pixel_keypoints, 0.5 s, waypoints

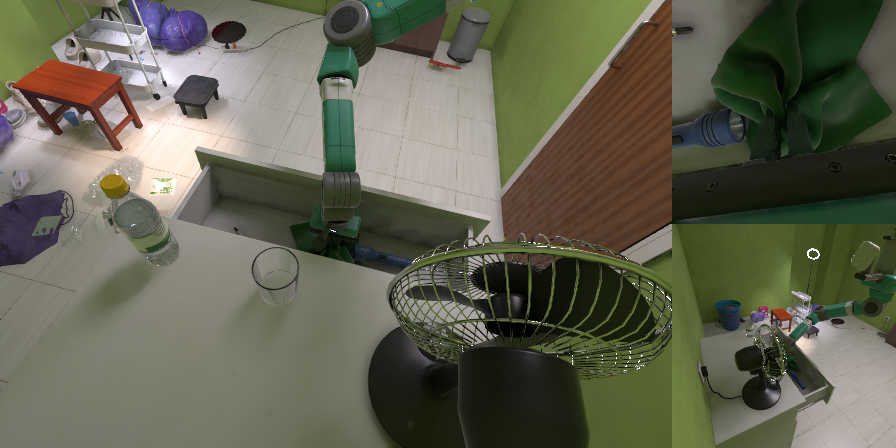R -11 54 835, -9 55 83, -97 -24 6, 8. Base. Camera 774, 9 -55 -83

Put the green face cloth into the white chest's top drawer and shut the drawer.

R501496511500535509493532509
